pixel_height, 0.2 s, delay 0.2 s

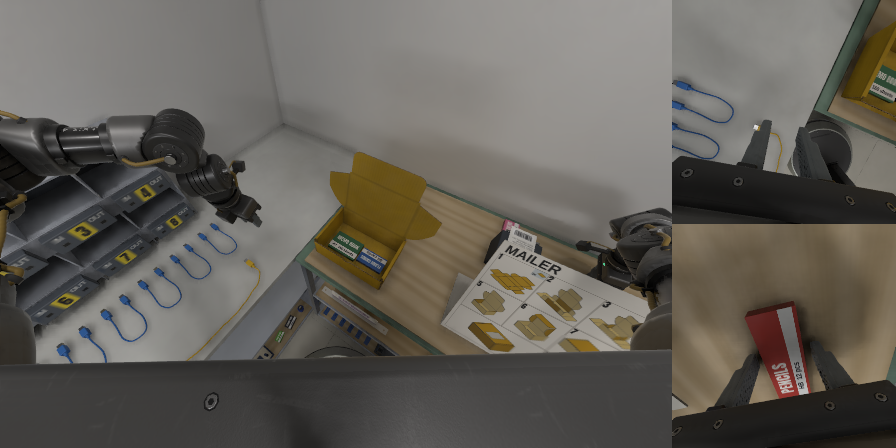R 804 686 253, 17 98 -12, 58 0 81, 64. L -236 503 373, 9 97 21, 91 0 -41, 32. Base. Head -1 54. Camera 710, 0 81 58, 100 0 0

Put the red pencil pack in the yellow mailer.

R590284023500500500493 L251219206 B500500500
